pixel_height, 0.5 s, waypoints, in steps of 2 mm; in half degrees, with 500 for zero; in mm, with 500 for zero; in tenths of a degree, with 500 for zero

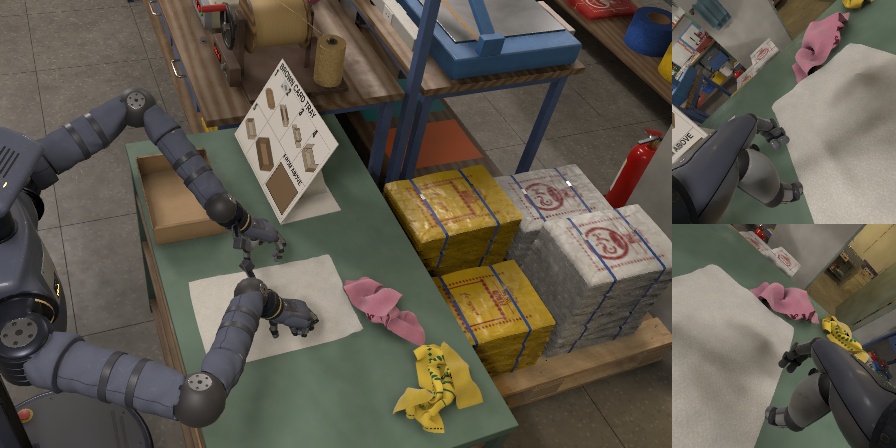R 41 1367 963, 1 100 0, 94 -1 35, 56, tips 15 11 124, 24 82 125, 6 83 125, -10 40 67, -21 39 60. L -41 1363 1181, 0 100 0, -94 0 -34, 56, tips 15 -11 124, 24 -82 125, 6 -82 125, -10 -40 66, -22 -39 60. Base. Camera 2270, 8 72 69, 99 -11 0

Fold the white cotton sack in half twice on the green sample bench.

R288340428500500501501t500500500i500501500m500500500r500500500l500500500 L261270427500500500501t500500500i500500500m500500500r500500500l500500500
